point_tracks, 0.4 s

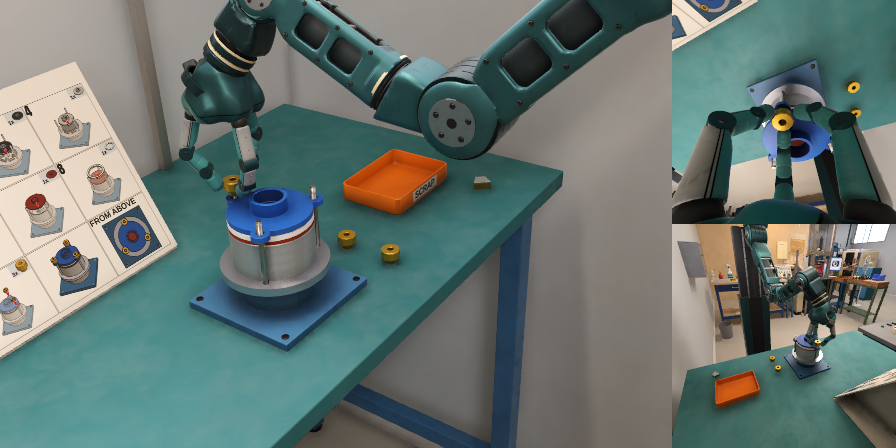R -130 -58 1048, 6 86 51, 100 -6 0, 28, tips 0 -22 152, 19 11 153, -20 11 153. Base. Camera 1494, -6 -86 -51
0: (221.2, 89.6, 0.987)
1: (214.5, 179.1, 1.048)
2: (251.8, 176.7, 1.048)
3: (0.000, -0.022, 0.152)
4: (0.019, 0.011, 0.153)
5: (-0.020, 0.011, 0.153)
base: (0.000, 0.000, 0.000)

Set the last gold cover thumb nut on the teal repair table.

0: (221.2, 89.6, 0.987)
1: (222.9, 178.5, 1.048)
2: (243.6, 177.2, 1.048)
3: (0.000, -0.008, 0.146)
4: (0.001, 0.000, 0.143)
5: (-0.003, 0.002, 0.143)
